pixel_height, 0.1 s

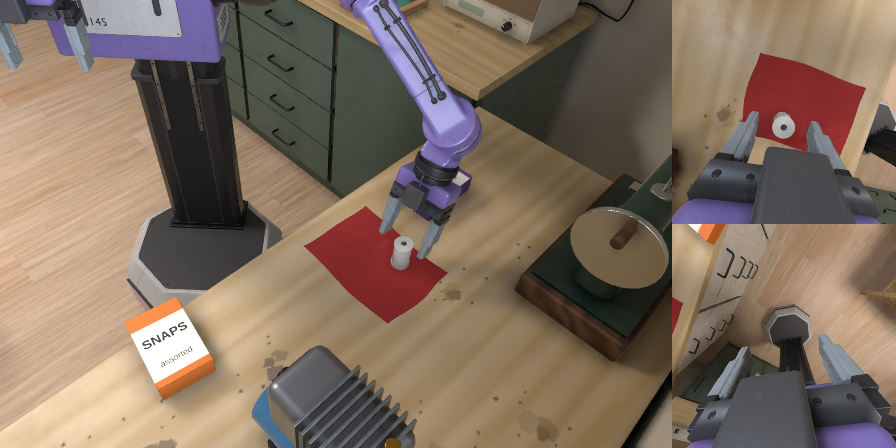R -401 441 687, 0 100 0, -100 0 2, 94. L 147 689 571, -23 94 -26, -75 0 66, 70. Camera 763, 3 75 66, 100 -4 0

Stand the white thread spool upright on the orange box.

R049058322 L402245048500500500500
